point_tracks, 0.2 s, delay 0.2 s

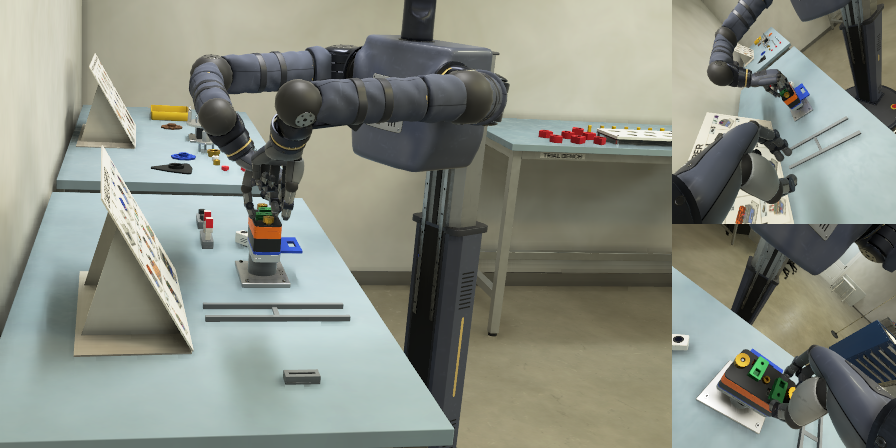R -146 -24 1910, -8 96 28, 98 1 22, 18, tips 15 24 124, 15 68 125, 6 45 63, -10 43 56, -22 42 51. L -89 -26 1588, -8 96 26, 29 28 -91, 26, tips 14 -26 124, 24 -67 125, 6 -67 125, -10 -40 66, -22 -39 60. Base. Camera 1490, 8 -96 -27
0: (266.6, 153.6, 1.877)
1: (254.1, 211.2, 1.905)
2: (272.5, 211.5, 1.914)
3: (0.015, 0.024, 0.124)
4: (0.015, 0.068, 0.125)
5: (0.006, 0.045, 0.063)
6: (-0.010, 0.043, 0.056)
7: (-0.022, 0.042, 0.051)
10: (287.0, 137.6, 1.556)
11: (285.7, 211.1, 1.566)
12: (279.1, 204.0, 1.609)
13: (0.014, -0.026, 0.124)
14: (0.024, -0.067, 0.125)
15: (0.006, -0.067, 0.125)
16: (-0.010, -0.040, 0.066)
17: (-0.022, -0.039, 0.060)
base: (0.000, 0.000, 0.000)

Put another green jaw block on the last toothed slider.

0: (266.5, 154.5, 1.879)
1: (257.7, 212.0, 1.910)
2: (268.8, 212.2, 1.915)
3: (0.016, 0.035, 0.121)
4: (0.017, 0.056, 0.122)
5: (0.007, 0.045, 0.062)
10: (286.9, 137.7, 1.556)
11: (285.7, 211.2, 1.566)
12: (279.0, 204.1, 1.609)
17: (-0.021, -0.039, 0.060)
